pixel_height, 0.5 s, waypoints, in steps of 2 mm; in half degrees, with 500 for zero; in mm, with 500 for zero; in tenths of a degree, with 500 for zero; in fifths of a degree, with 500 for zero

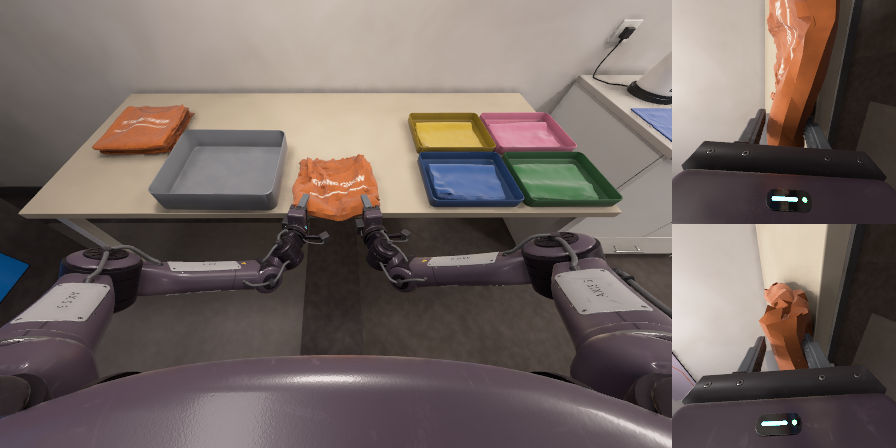R 90 600 488, -13 24 96, 3 97 -24, 52. L -96 598 489, 14 24 96, -4 97 -24, 52. Base. Head 0 55. Camera 649, 0 82 57, 100 0 0

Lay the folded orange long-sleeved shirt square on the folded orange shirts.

R363204025500500500492 L305203026500500500493 B500500500
